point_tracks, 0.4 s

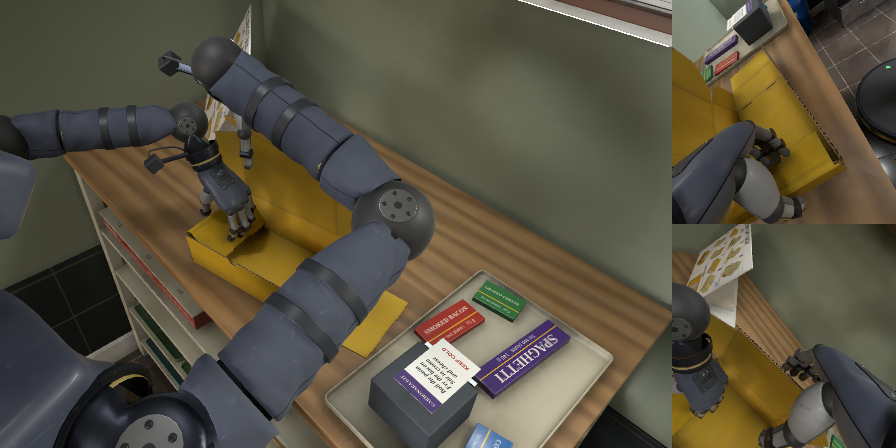R -124 -133 895, -1 73 68, 41 -62 67, 80, tips 15 -1 124, 21 94 126, 4 94 125, -12 94 121, -28 95 107. L -231 7 1067, -19 66 72, -81 -52 27, 51, tips 15 -9 124, 21 -75 125, 4 -74 125, -12 -76 122, -27 -76 109. Base. Camera 1653, 3 -75 -66
0: (254.9, 79.7, 0.813)
1: (246.4, 160.5, 0.861)
2: (276.0, 129.8, 0.929)
3: (0.015, -0.001, 0.124)
4: (0.021, 0.094, 0.126)
5: (0.004, 0.094, 0.125)
6: (-0.012, 0.094, 0.121)
7: (-0.028, 0.095, 0.107)
10: (222.8, 183.7, 0.980)
11: (207.9, 217.2, 1.077)
12: (234.2, 235.6, 1.057)
13: (0.015, -0.009, 0.124)
14: (0.021, -0.075, 0.125)
15: (0.004, -0.074, 0.125)
16: (-0.012, -0.076, 0.122)
17: (-0.027, -0.076, 0.109)
base: (0.000, 0.000, 0.000)

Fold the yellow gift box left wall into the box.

0: (255.1, 79.8, 0.813)
1: (246.6, 160.5, 0.862)
2: (276.0, 130.0, 0.928)
4: (0.021, 0.093, 0.126)
10: (224.1, 187.8, 0.985)
11: (212.0, 222.6, 1.079)
12: (229.1, 235.1, 1.067)
13: (0.016, -0.020, 0.123)
14: (0.021, -0.070, 0.125)
15: (0.004, -0.072, 0.125)
16: (-0.012, -0.068, 0.122)
17: (-0.027, -0.070, 0.109)
